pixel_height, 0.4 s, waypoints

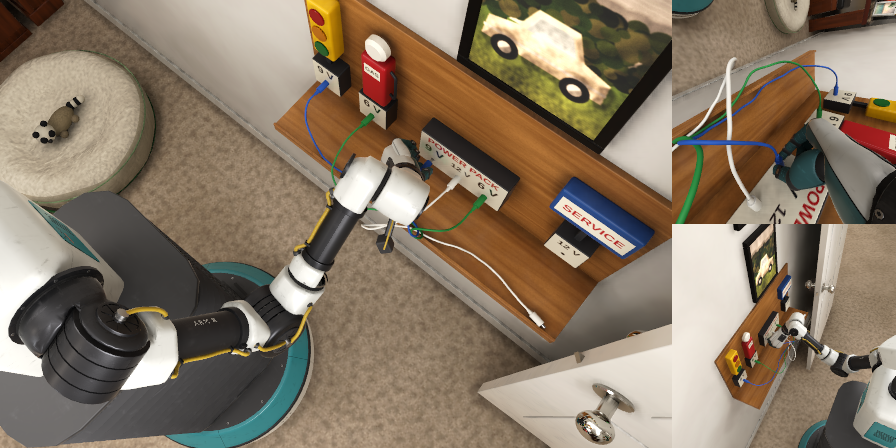R 90 1000 442, 65 67 35, -70 34 63, 1, tips 15 37 125, 15 60 126, 7 45 66, -10 42 59, -21 40 53. Base. Camera 1105, -7 95 32, 100 7 0

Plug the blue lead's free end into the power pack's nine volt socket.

R424164106500500500499t501510496i502489497m500500498r500500499l500501499 B500500500
